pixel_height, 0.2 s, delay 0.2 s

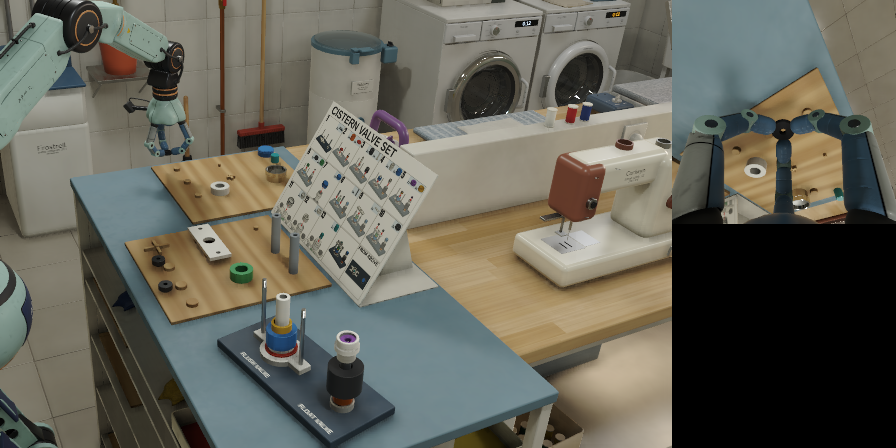R -367 832 1832, 0 100 0, 56 0 83, 20, tips 0 -19 132, 15 8 132, -15 9 132. Base. Camera 902, 3 48 88, 100 -6 0

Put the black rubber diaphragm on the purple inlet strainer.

R166153070500500500485t500502499i496498498m503498499 B500495500
